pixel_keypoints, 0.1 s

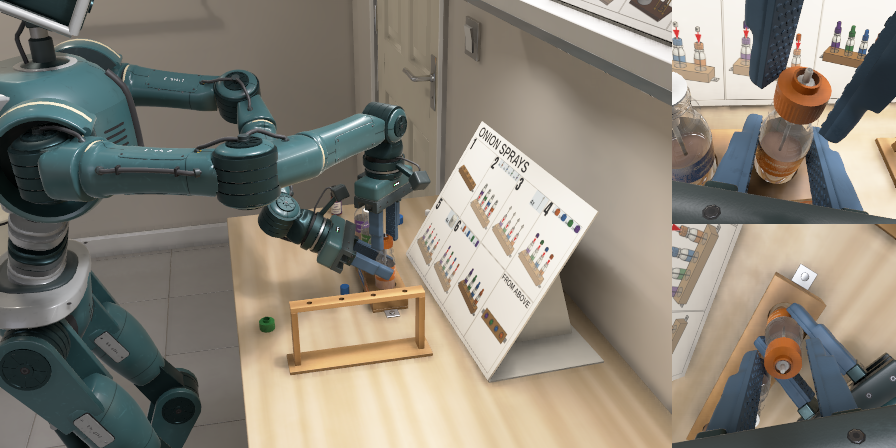R 85 24 1314, 4 90 44, -60 37 -71, 35. L 87 74 1338, 89 43 13, -8 44 -89, 34. Base. Camera 1575, -4 -90 -44

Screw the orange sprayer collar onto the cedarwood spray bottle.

R547423500550515492545523508 L488518500548566512548557489 B500500500
